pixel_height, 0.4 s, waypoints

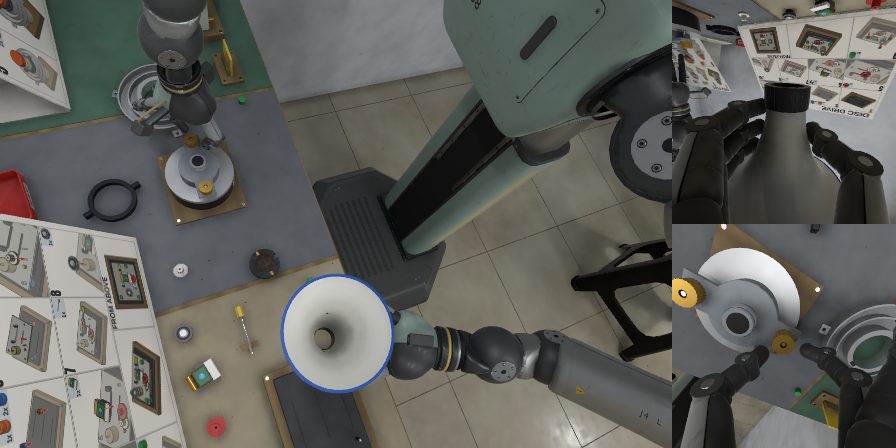R -112 682 405, 2 100 2, -83 0 56, 31, tips 0 -25 145, 23 102 130, 0 24 146, -23 102 129. L 110 592 58, -99 12 10, -10 -4 -99, 37, tips 0 29 145, 23 -24 146, 0 -26 146, -23 -32 146. Base. Camera 766, 19 92 35, 98 -20 0

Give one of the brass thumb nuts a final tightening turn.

R189135089497477502499t500499500i500500500m500500500r500500500 L327335174500500500485t500491498i500504499m500507498r500506499 B500500500
